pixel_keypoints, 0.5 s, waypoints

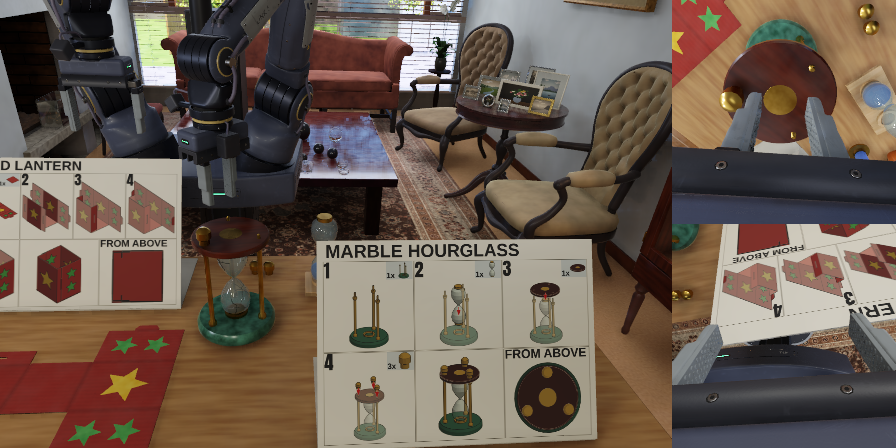R -421 -183 895, -4 89 46, -100 -4 0, 110. L -202 -53 839, -3 88 46, 62 -35 71, 38. Base. Camera 615, 3 -89 -46

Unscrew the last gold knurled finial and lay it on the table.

R260250500 L363369454387473439352475475 B500500500
